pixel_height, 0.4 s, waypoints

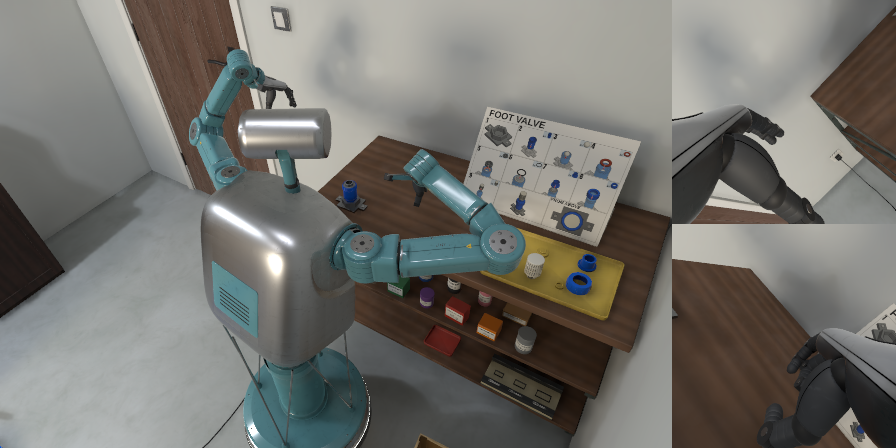R 164 878 1061, -3 100 6, 36 -5 93, 28, tips 17 17 107, 16 77 107, 6 43 74. L -256 738 1388, 0 100 0, -66 0 -75, 96, tips 15 12 123, 21 -106 124, 4 -106 125. Base. Camera 999, -7 67 74, 100 10 0

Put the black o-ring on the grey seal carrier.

R466220096496542498500t500500500i499500500m500500500 L280110261500500500500 B500500500
